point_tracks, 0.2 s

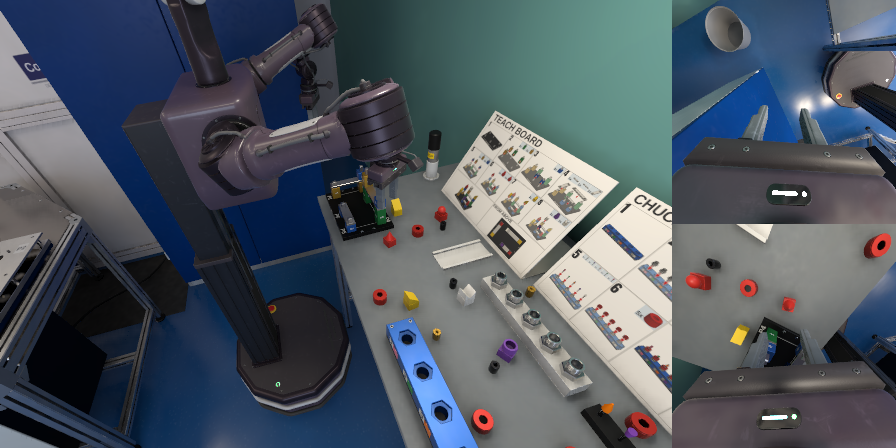R 143 -69 885, 11 74 66, -66 55 -51, 46. L -96 -450 1376, 10 74 66, -22 66 -72, 46. Base. Camera 707, -11 -74 -66
0: (386.3, 160.7, 0.806)
1: (393.1, 192.3, 0.902)
2: (379.3, 204.4, 0.868)
10: (308.6, 91.1, 1.297)
11: (310.8, 122.6, 1.352)
12: (314.9, 116.1, 1.399)
base: (0.000, 0.000, 0.000)

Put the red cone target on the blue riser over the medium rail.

0: (387.3, 162.8, 0.801)
1: (395.5, 195.1, 0.893)
2: (378.9, 206.0, 0.866)
10: (308.7, 91.0, 1.296)
11: (310.9, 122.5, 1.352)
12: (315.0, 116.0, 1.399)
